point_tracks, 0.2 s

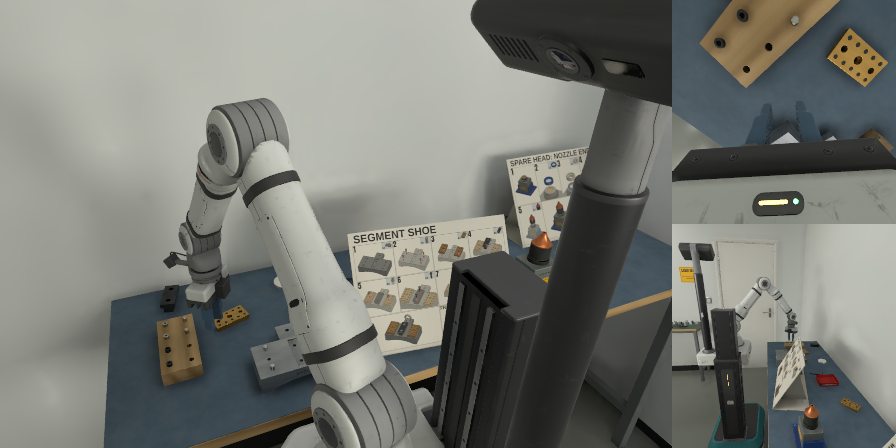R -281 220 1051, 0 88 48, 23 -47 85, 28. Base. Camera 806, 0 -88 -47
0: (206.0, 275.5, 0.993)
1: (208.1, 325.3, 1.030)
2: (217.8, 311.8, 1.072)
base: (0.000, 0.000, 0.000)

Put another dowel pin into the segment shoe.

0: (200.5, 273.7, 0.998)
1: (204.4, 323.5, 1.035)
2: (211.0, 309.8, 1.077)
